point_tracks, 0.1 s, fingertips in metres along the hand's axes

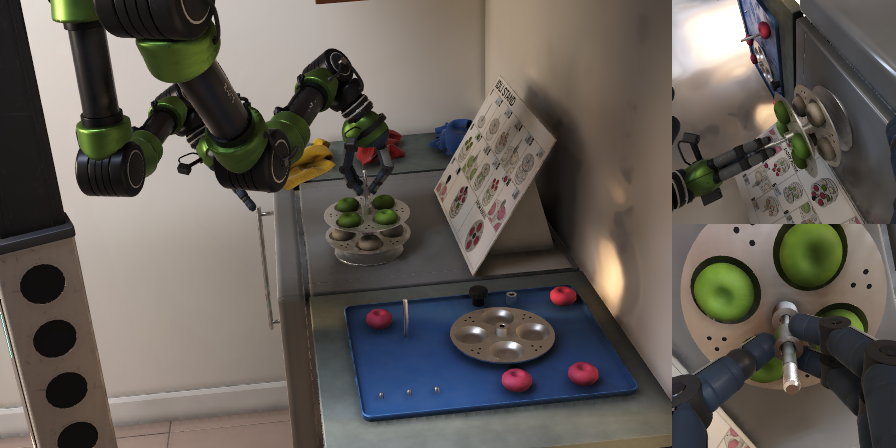R 60 -76 1823, 4 90 44, -96 -9 26, 7, tips 0 -13 146, 12 12 147, -12 12 147. L -193 -84 1902, 59 60 -54, 15 58 80, 126, tips 0 75 145, 12 -74 147, -12 -74 147. Base. Camera 1704, -7 -90 -42
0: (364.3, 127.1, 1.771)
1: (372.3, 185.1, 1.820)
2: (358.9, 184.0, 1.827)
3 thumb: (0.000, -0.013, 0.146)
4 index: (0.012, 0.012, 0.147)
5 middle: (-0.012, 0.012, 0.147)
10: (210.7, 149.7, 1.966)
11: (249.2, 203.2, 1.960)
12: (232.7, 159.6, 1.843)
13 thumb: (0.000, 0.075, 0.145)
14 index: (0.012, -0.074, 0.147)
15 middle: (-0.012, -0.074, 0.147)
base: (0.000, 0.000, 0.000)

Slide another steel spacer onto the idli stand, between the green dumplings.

0: (364.5, 131.0, 1.774)
1: (370.8, 188.6, 1.824)
2: (360.9, 187.8, 1.829)
3 thumb: (0.000, -0.008, 0.143)
4 index: (0.012, 0.008, 0.146)
5 middle: (-0.012, 0.007, 0.145)
10: (210.7, 149.7, 1.966)
11: (249.2, 203.1, 1.960)
12: (232.7, 159.7, 1.843)
